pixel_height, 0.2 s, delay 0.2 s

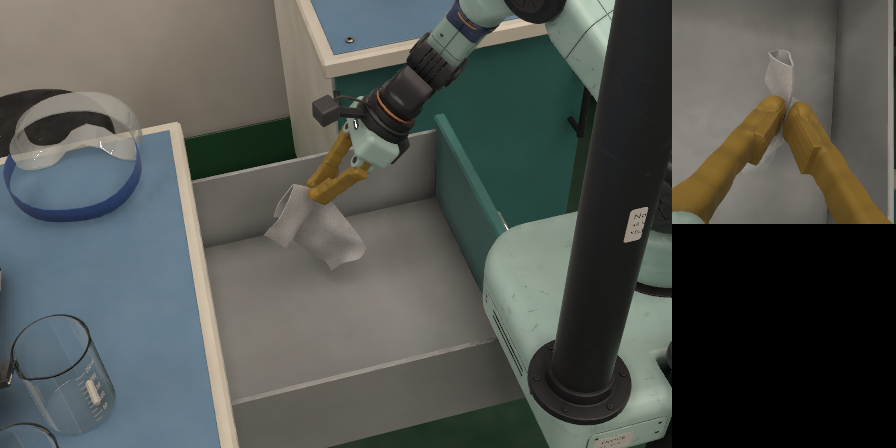R -73 728 789, -65 76 -8, -13 -1 99, 2. Camera 889, -5 71 70, 100 7 0

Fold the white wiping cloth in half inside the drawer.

R326167174502497506503
